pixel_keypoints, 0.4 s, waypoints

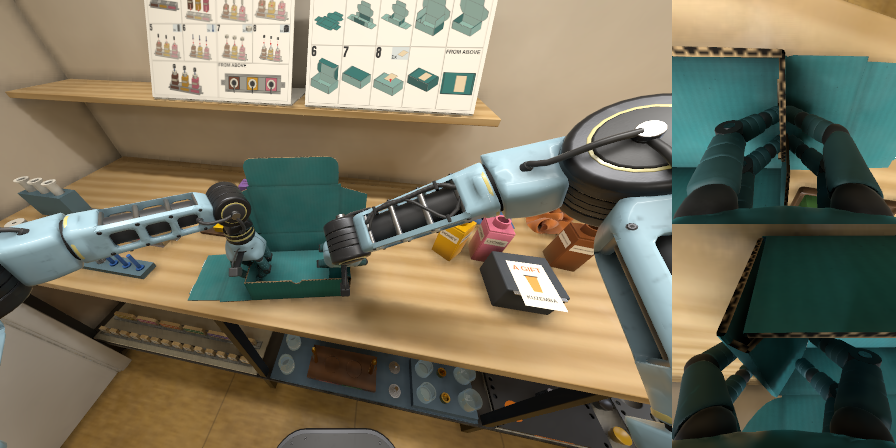R 12 85 578, -3 26 96, -100 4 -4, 54, tips 18 -37 131, 19 33 131, -19 21 131, -19 -38 131. L -204 122 577, 0 73 69, -100 4 -4, 0, tips 19 5 129, 19 -7 129, -19 -3 130, -19 8 130. Base. Head 0 43. Camera 498, 0 -73 -68

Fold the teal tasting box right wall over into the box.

R509548517517549518495550519t500511499i500484497m500484495r500516498 L409528522417574519425574518t500471479i500540464m500539464r500459465 B500500500
